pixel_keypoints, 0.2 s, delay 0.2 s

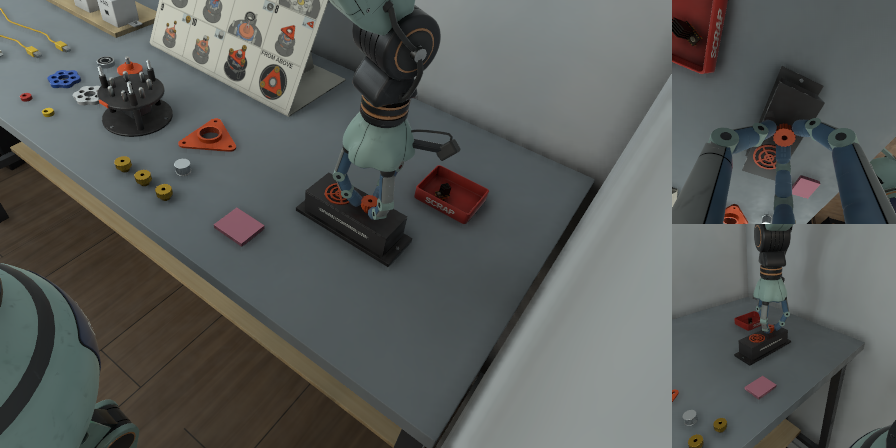R 50 -35 717, -6 68 73, -69 50 -52, 22, tips 0 -19 147, 17 10 147, -17 9 147. Base. Camera 565, 7 -68 -73

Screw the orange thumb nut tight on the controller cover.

R544364500530444510536484490t500494500i505503500m495503500 B500500500
